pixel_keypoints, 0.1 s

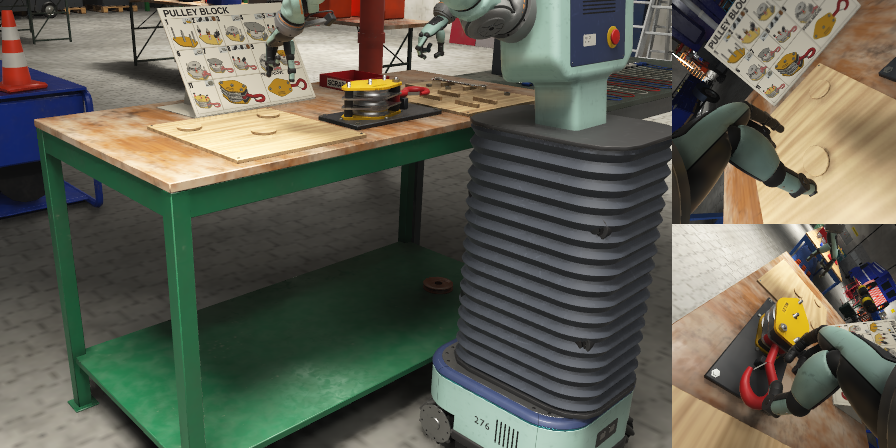R 251 -440 1909, -2 93 36, -83 18 -52, 17, tips 14 19 90, 14 60 92, 6 36 62. L -126 -336 1603, -1 93 36, 67 27 -69, 48, tips 13 2 105, 12 -81 106, 5 -37 62. Base. Camera 1248, 1 -94 -35

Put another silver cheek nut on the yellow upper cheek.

R607185516611252516598254516t500500500i500500500m500500500 L442194500452279501435273498t500500500i500500500m500500500 B500500500
